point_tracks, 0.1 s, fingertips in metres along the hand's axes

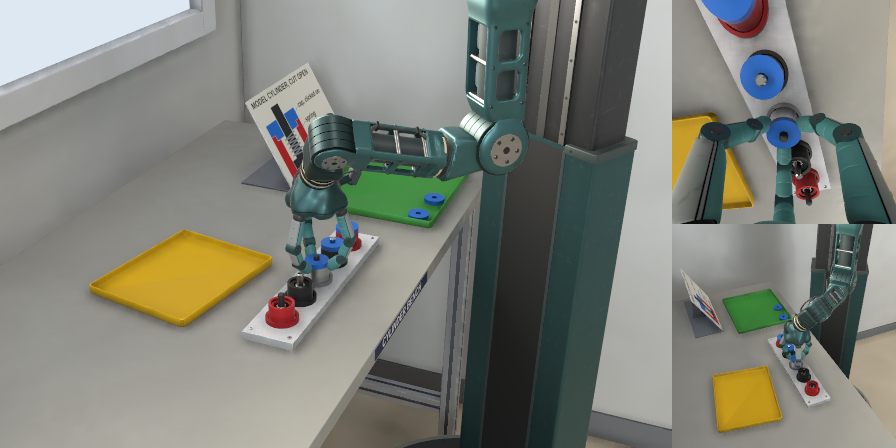R -32 59 1463, -1 90 44, 33 42 -84, 32, tips 0 -25 151, 21 12 151, -20 11 151. Base. Camera 1576, 1 -90 -45
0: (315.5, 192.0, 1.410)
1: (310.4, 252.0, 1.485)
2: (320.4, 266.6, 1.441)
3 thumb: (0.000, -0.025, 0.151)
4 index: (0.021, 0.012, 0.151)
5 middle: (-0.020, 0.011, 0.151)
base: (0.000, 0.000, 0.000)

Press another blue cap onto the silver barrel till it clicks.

0: (315.0, 191.0, 1.409)
1: (311.8, 253.2, 1.478)
2: (319.0, 263.6, 1.447)
3 thumb: (0.000, -0.005, 0.143)
4 index: (-0.005, -0.003, 0.137)
5 middle: (0.006, -0.003, 0.137)
